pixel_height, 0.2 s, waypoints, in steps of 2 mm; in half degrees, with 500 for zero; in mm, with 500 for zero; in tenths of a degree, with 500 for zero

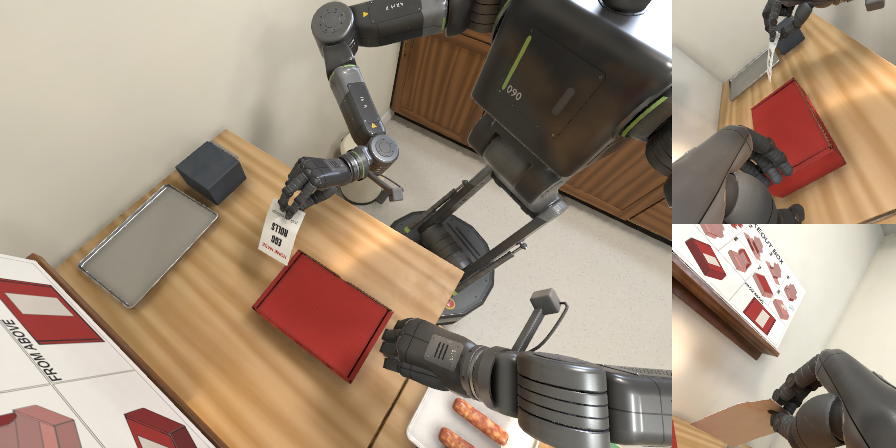R -92 505 306, -74 47 -48, -39 -88 -26, 0, tips 15 42 123, 25 51 125, 6 53 124, -10 43 56, -22 41 51. L 123 526 62, 0 100 0, 87 0 -50, 30, tips 15 -24 125, 21 -69 125, 4 -69 125, -12 -70 122, -27 -72 109. Base. Camera 1539, -1 88 48, 100 1 0

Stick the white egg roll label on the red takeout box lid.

R303230516500498500501t504517493i497490496m499491495r500500500l500500500 L415348506500500500499t500500501i500500500m500501500r500500500l500500500 B500500500
